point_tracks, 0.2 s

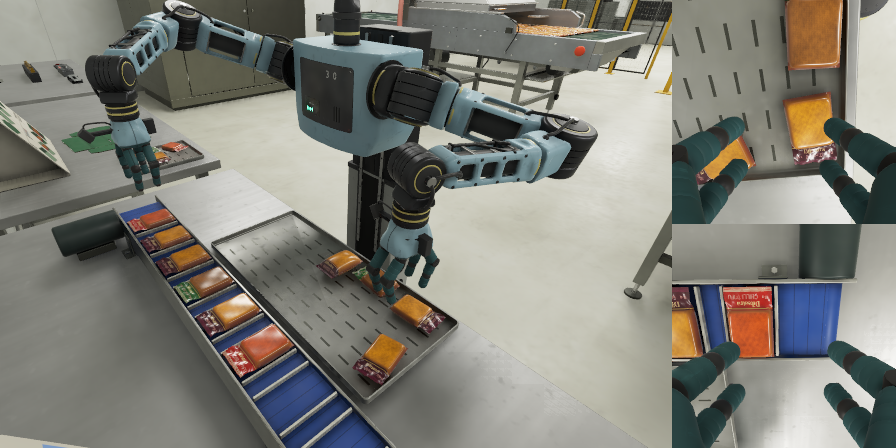R -439 -108 864, -1 84 54, -65 -41 64, 63, tips 19 -40 131, 19 40 131, -19 40 131, -19 -39 131. L 116 106 685, -1 84 54, 83 -29 47, 57, tips 19 37 131, 19 -37 131, -19 -37 131, -19 37 131. Base. Camera 1388, 1 -84 -54
0: (125.7, 123.2, 0.799)
1: (147.2, 181.7, 0.837)
2: (135.3, 169.5, 0.891)
3: (0.019, -0.040, 0.131)
4: (0.019, 0.040, 0.131)
5: (-0.019, 0.040, 0.131)
6: (-0.019, -0.039, 0.131)
10: (407.5, 225.9, 0.621)
11: (415.7, 274.5, 0.704)
12: (383.1, 290.0, 0.667)
13: (0.019, 0.037, 0.131)
14: (0.019, -0.037, 0.131)
15: (-0.019, -0.037, 0.131)
16: (-0.019, 0.037, 0.131)
base: (0.000, 0.000, 0.000)

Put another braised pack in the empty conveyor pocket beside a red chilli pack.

0: (125.7, 123.2, 0.799)
1: (147.1, 181.8, 0.837)
2: (135.1, 169.5, 0.891)
4: (0.019, 0.041, 0.131)
5: (-0.019, 0.041, 0.131)
6: (-0.019, -0.041, 0.131)
10: (423.4, 232.2, 0.636)
11: (427.8, 276.6, 0.724)
12: (402.4, 296.5, 0.679)
14: (0.019, -0.036, 0.131)
16: (-0.019, 0.036, 0.131)
